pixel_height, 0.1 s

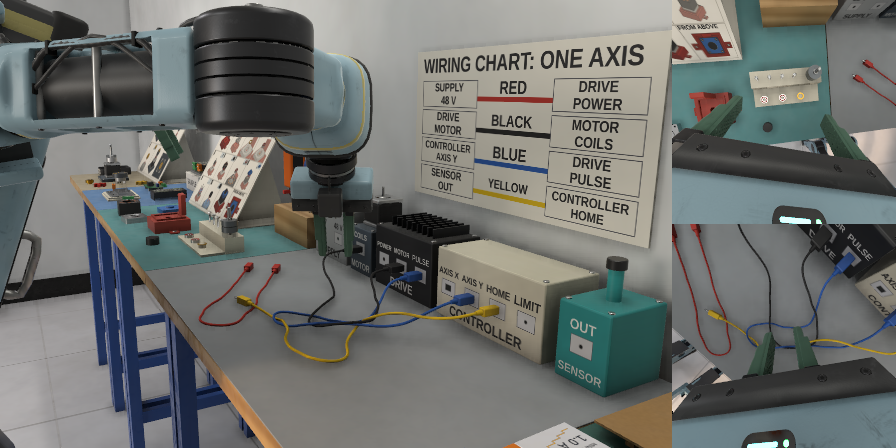R -1 228 878, 4 94 34, 99 0 -10, 27. L -358 137 1365, 41 91 8, 18 0 -98, 110. Base. Camera 350, 0 22 98, 100 0 0

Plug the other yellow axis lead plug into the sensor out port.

R315244120500481500500 L174151213 B500500500
